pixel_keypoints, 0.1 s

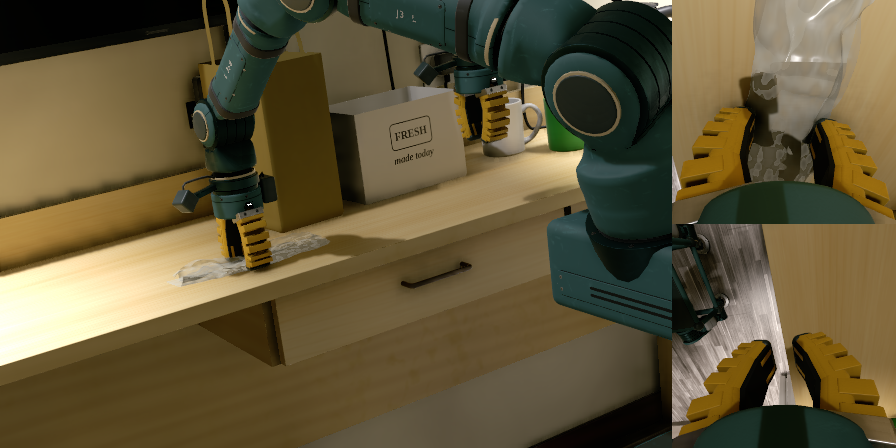R 219 -135 1652, 14 96 26, -50 -15 85, 18. L -127 45 1589, 14 96 26, -52 -15 84, 47. Camera 444, -14 -96 -26

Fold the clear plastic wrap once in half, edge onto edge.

R638241500653364501639360499 L378436492383553491402564493
